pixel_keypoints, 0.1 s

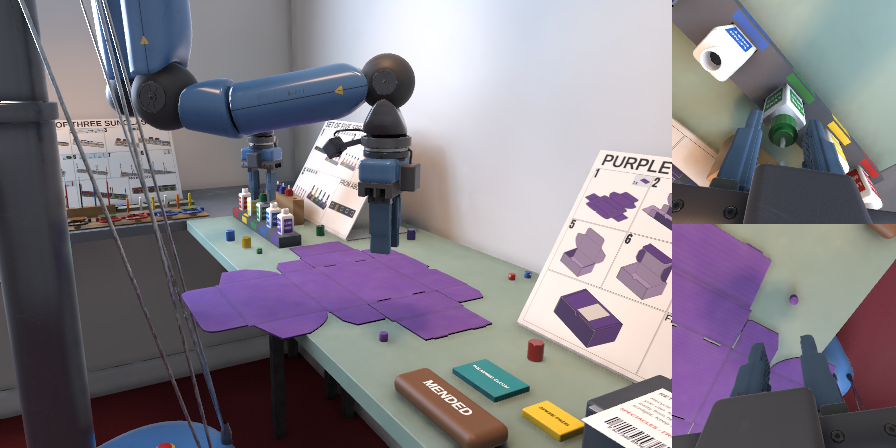R 71 25 807, 1 97 24, -39 23 -89, 30. L -188 -74 1446, 1 97 24, -91 -9 41, 38. Base. Camera 366, -1 -97 -24

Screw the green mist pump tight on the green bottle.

R549401500553518500542531500 L425387500418455499435457501 B500500500
